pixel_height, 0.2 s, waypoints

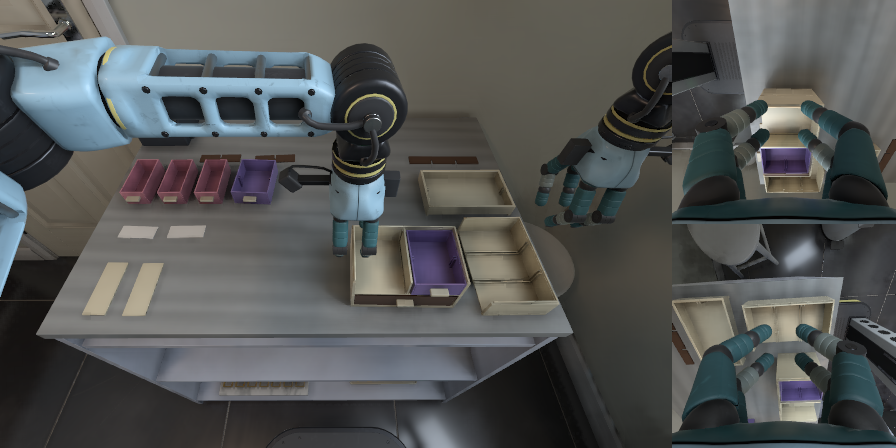R 336 370 308, -1 100 -1, -4 -1 -100, 24, tips 19 -20 131, 19 20 131, -19 20 131, -19 -20 131. L 23 381 269, -1 100 1, 1 -1 100, 34, tips 18 25 131, 19 -25 131, -19 -25 131, -19 25 131. Base. Head 0 53. Camera 536, 0 80 60, 100 0 0

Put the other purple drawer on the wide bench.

R559208167t500499500i500501499m500500500r500500500 L398248156499500499499i500500500m500500500r500500500 B500500500
